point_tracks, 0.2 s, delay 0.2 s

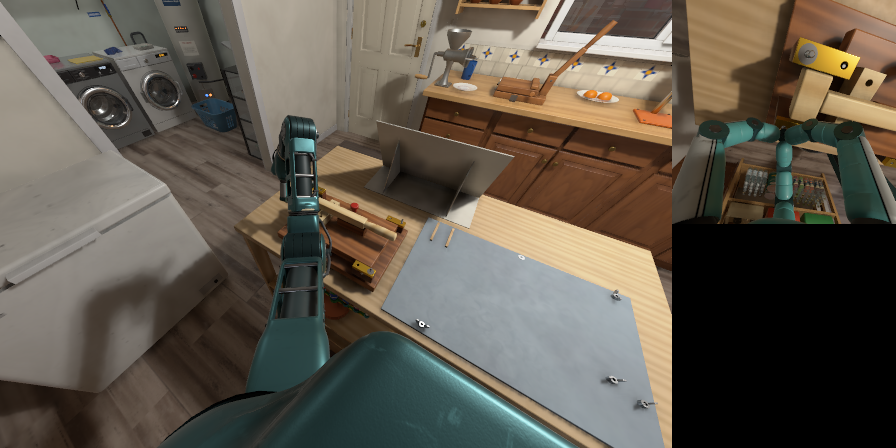R -129 -83 698, 0 67 74, 67 55 -50, 8, tips 0 -14 136, 9 5 135, -11 6 136. Base. Head -56 48. Camera 600, 0 -67 -74
0: (287.6, 162.8, 0.610)
1: (291.0, 194.2, 0.705)
2: (296.3, 198.6, 0.691)
3: (0.000, -0.014, 0.136)
4: (0.009, 0.005, 0.135)
5: (-0.011, 0.006, 0.136)
base: (0.000, 0.000, 0.000)
head: (-0.979, 0.839)

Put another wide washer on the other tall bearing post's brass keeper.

0: (287.8, 163.5, 0.611)
1: (291.4, 194.8, 0.706)
2: (296.1, 198.9, 0.694)
3: (0.000, -0.012, 0.135)
4: (0.009, 0.006, 0.135)
5: (-0.010, 0.003, 0.135)
